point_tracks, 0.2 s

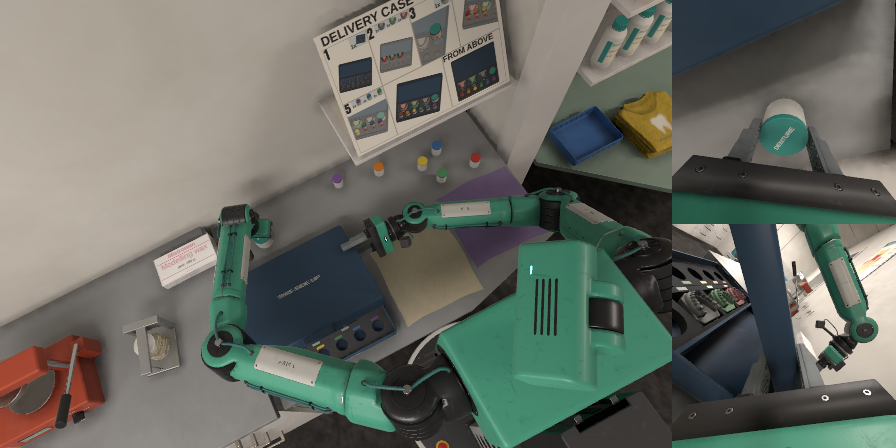R 34 76 1330, -89 45 -4, -34 -72 -60, 32. L -227 35 1459, 15 24 96, -99 -2 16, 56. Base. Camera 1365, -14 -37 -92
0: (385.8, 231.1, 1.335)
1: (350.2, 257.1, 1.345)
2: (344.1, 244.2, 1.314)
10: (247.3, 225.3, 1.344)
11: (248.1, 234.2, 1.465)
12: (272.2, 234.8, 1.453)
base: (0.000, 0.000, 0.000)

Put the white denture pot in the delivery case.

0: (385.4, 230.5, 1.335)
1: (349.6, 256.2, 1.345)
2: (343.8, 243.9, 1.316)
10: (247.2, 225.2, 1.343)
11: (248.9, 234.1, 1.464)
12: (271.0, 234.7, 1.453)
